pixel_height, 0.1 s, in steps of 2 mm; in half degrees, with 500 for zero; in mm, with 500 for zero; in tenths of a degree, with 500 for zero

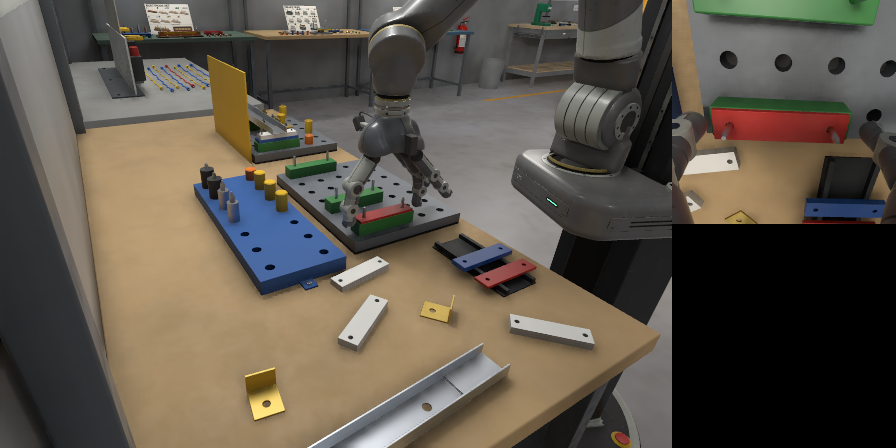R 103 352 711, 2 100 0, 86 -2 51, 135, tips 0 -80 176, 30 124 158, 0 78 178, -30 125 157. Base. Camera 1282, 1 48 87, 100 -3 0

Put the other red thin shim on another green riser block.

R389197474500500500501t500500500i500501499m500500500r500500500 B500500500
